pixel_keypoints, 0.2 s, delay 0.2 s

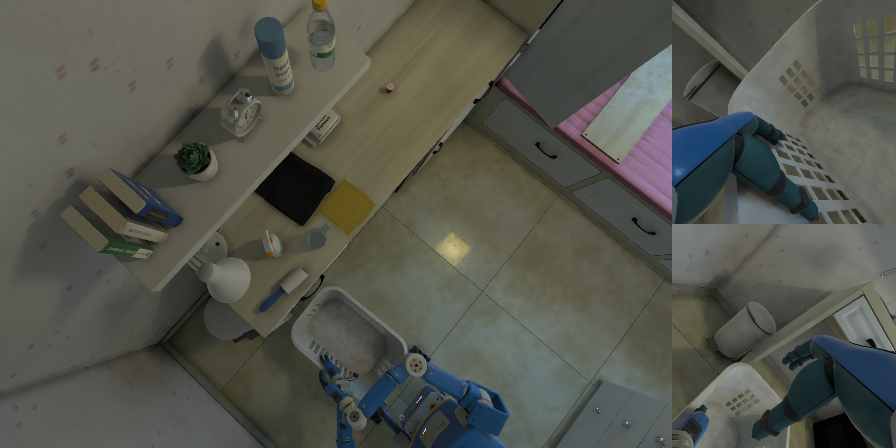R -26 707 1662, -10 -15 98, -76 -62 -18, 90, tips 15 -6 125, 21 99 126, 4 99 125. L -25 754 1982, 0 16 99, 71 69 -11, 96, tips 16 11 124, 21 -100 126, 4 -104 125. Base. Camera 2279, 0 -16 -99

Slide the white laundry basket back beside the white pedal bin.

R496755500504742501483720499t500499500i500501500m500500500 L482736494491739494476715495t499500500i500496498m499499500 B500500500
